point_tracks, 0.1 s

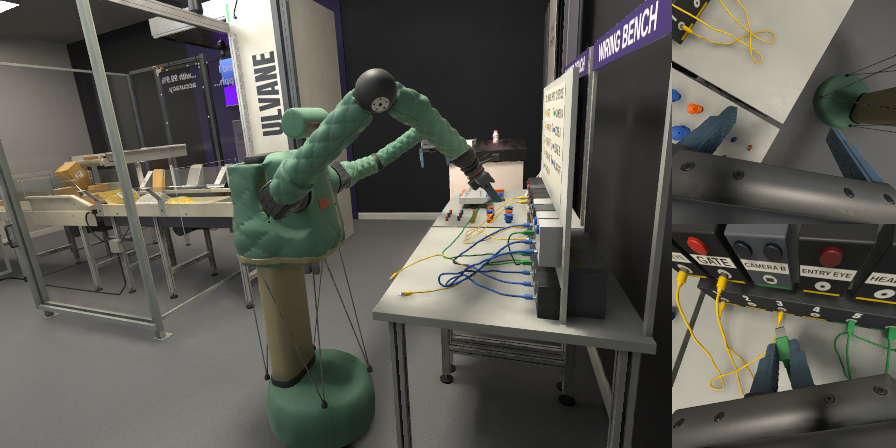R 602 -98 1428, 66 73 19, 0 25 -97, 14. L 477 -287 1818, 4 98 -19, -99 7 12, 110. Base. Camera 1374, -10 -97 -24
0: (476.1, 173.0, 1.405)
1: (492.9, 196.1, 1.445)
2: (496.6, 197.8, 1.412)
10: (432.2, 139.7, 1.840)
11: (420.7, 164.4, 1.826)
12: (448.4, 162.0, 1.810)
base: (0.000, 0.000, 0.000)

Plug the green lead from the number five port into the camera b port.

0: (483.3, 174.6, 1.442)
1: (502.3, 198.5, 1.457)
2: (503.1, 199.6, 1.438)
10: (432.2, 139.7, 1.840)
11: (420.7, 164.4, 1.826)
12: (448.5, 162.0, 1.810)
